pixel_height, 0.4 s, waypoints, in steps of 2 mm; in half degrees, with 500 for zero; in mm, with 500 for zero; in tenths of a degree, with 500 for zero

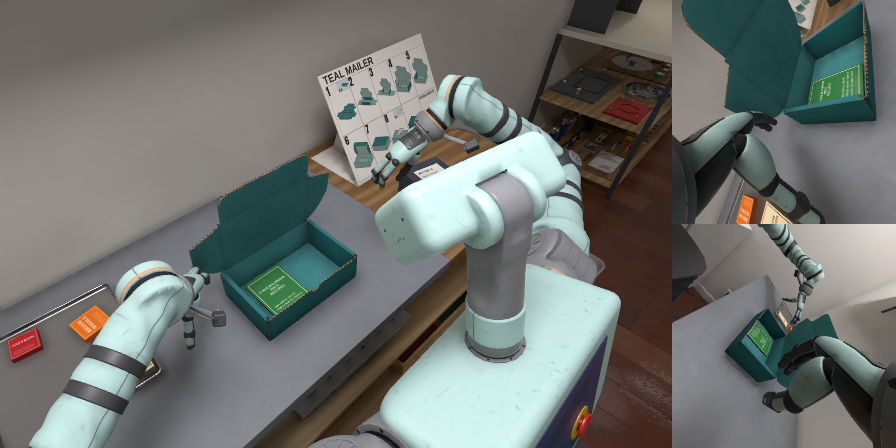R 110 531 697, -26 96 14, -81 -14 -56, 36, tips 12 15 104, 17 64 105, 4 64 105. L -240 621 437, -7 100 0, 5 1 -100, 81, tips 13 26 94, 18 -104 95, 3 -104 96. Base. Camera 1575, 0 68 73, 100 0 0

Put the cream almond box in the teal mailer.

R389179522500500500501t500500500i500500500m500500500 L137334463501445497500t500500500i500500500m500500500
